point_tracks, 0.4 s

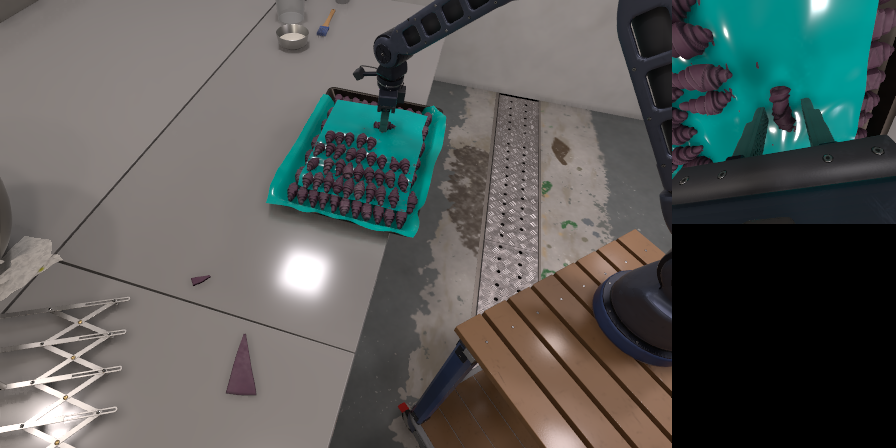R 136 -290 1159, -2 61 79, 13 -79 60, 41. Camera 1630, 2 -61 -79
0: (388.2, 83.9, 1.064)
1: (382.2, 127.9, 1.141)
2: (383.6, 114.2, 1.178)

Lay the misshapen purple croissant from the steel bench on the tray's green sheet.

0: (388.8, 79.3, 1.053)
1: (382.7, 124.0, 1.130)
2: (384.0, 110.3, 1.167)
